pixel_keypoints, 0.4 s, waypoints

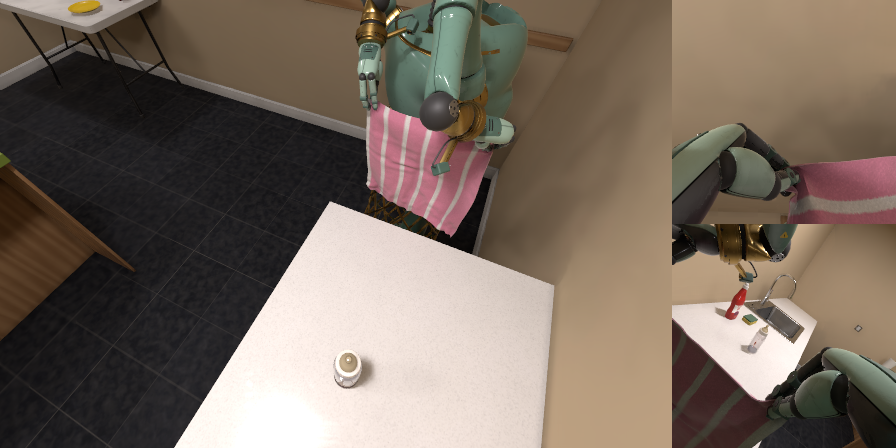R 80 -263 677, 13 74 65, -38 65 -66, 0, tips 12 35 106, 19 41 105, 3 41 107. L 298 -153 605, 29 4 96, -96 4 28, 0, tips 17 -42 102, 14 -50 107, 4 -38 102. Camera 714, 0 -57 -82

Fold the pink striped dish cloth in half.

R532228500t503526490i496484492m501490495 L664351500642384501657382499t498487493i502519493m500500500
